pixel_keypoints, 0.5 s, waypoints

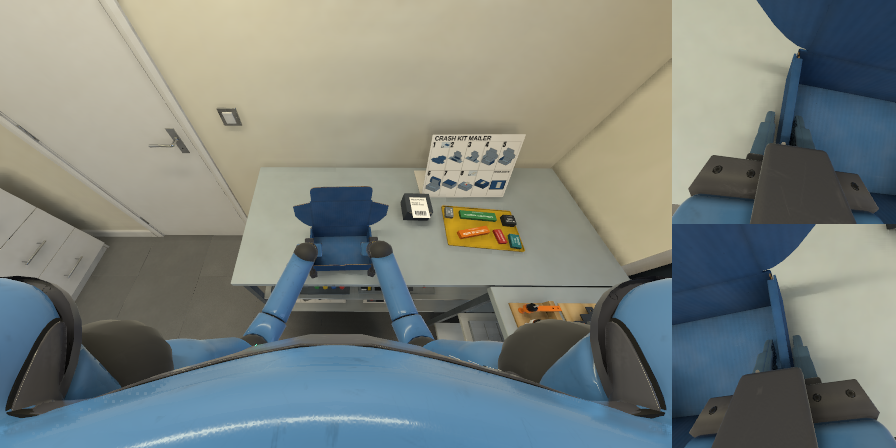R 143 99 964, -2 3 100, 100 -2 2, 26. L -103 103 961, -1 2 100, 100 -2 1, 26. Base. Head 0 58. Camera 907, 0 -53 -85

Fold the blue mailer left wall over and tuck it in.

R547536500 L482538500 B500500500
